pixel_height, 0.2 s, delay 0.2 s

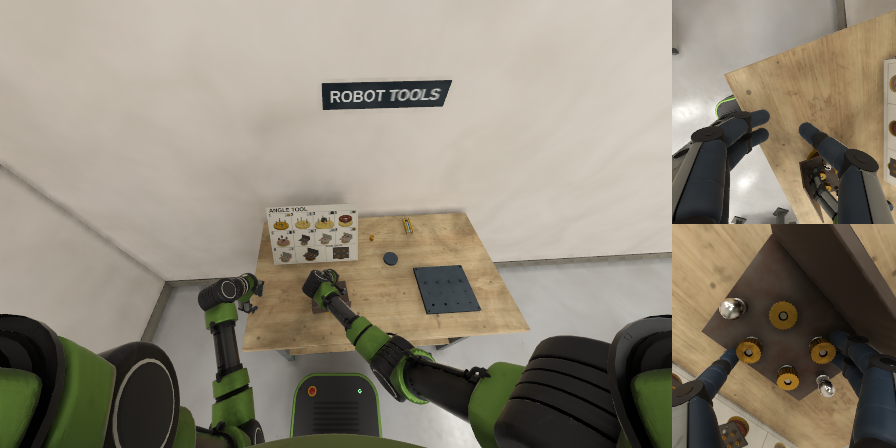R -30 946 371, 0 100 0, -53 0 -85, 99, tips 0 -59 146, 12 57 146, -12 57 146. L -295 824 292, 0 100 0, 35 0 94, 32, tips 0 25 145, 12 -24 147, -12 -24 147. Base. Head 0 52. Camera 1014, 0 78 62, 100 0 0

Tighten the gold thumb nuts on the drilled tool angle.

R328291068500500500476t500530498i500476500m500476500 L255299191500500500499t500499500i500500500m500500500 B500500500 E500500
